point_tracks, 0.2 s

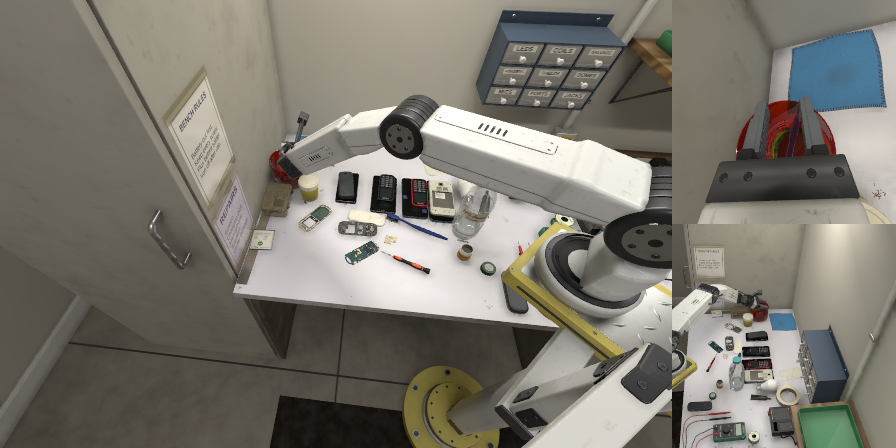R -125 -231 908, -11 -45 89, 97 14 19, 30. Camera 679, 0 -61 -79
0: (291.9, 155.3, 0.801)
1: (284.1, 143.3, 0.903)
2: (301.2, 146.5, 0.912)

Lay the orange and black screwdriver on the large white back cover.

0: (292.0, 154.1, 0.796)
1: (284.0, 142.4, 0.898)
2: (301.2, 145.5, 0.908)
